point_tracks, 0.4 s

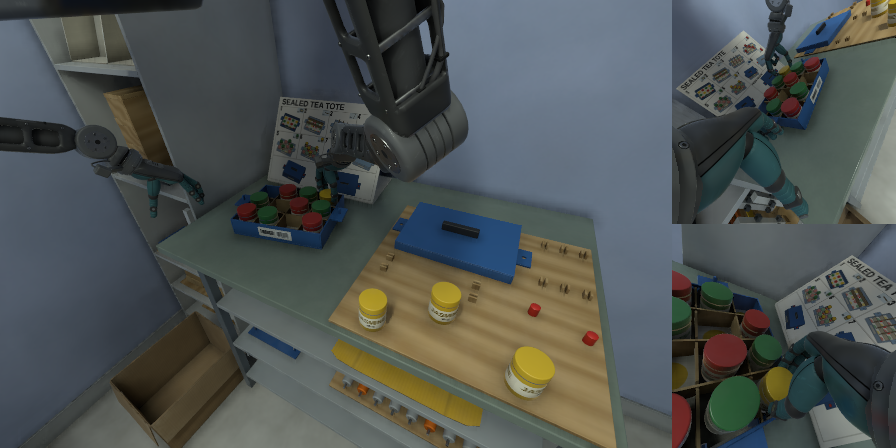R -23 -92 911, 4 81 59, -45 -51 73, 48, tips 14 13 125, 24 77 126, 6 76 125, -10 43 56. L -418 -46 807, 4 81 59, -86 33 -38, 96, tips 15 12 123, 21 -106 124, 4 -106 125, -13 -107 122. Base. Camera 532, -5 -81 -59
0: (324.9, 154.3, 0.841)
1: (332.5, 197.4, 0.886)
2: (322.6, 187.4, 0.936)
3: (0.014, 0.013, 0.125)
4: (0.024, 0.077, 0.126)
5: (0.006, 0.076, 0.125)
6: (-0.010, 0.043, 0.056)
10: (159.4, 163.5, 0.736)
11: (152.8, 212.3, 0.785)
12: (199.5, 198.9, 0.829)
13: (0.015, 0.012, 0.123)
14: (0.021, -0.106, 0.124)
15: (0.004, -0.106, 0.125)
16: (-0.013, -0.107, 0.122)
base: (0.000, 0.000, 0.000)

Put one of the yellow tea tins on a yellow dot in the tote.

0: (324.9, 154.7, 0.841)
1: (334.3, 199.3, 0.878)
2: (321.2, 186.3, 0.944)
3: (0.014, 0.004, 0.125)
4: (0.023, 0.089, 0.126)
5: (0.006, 0.089, 0.125)
6: (-0.010, 0.041, 0.061)
10: (159.3, 163.5, 0.736)
11: (152.7, 212.4, 0.784)
12: (199.4, 198.9, 0.829)
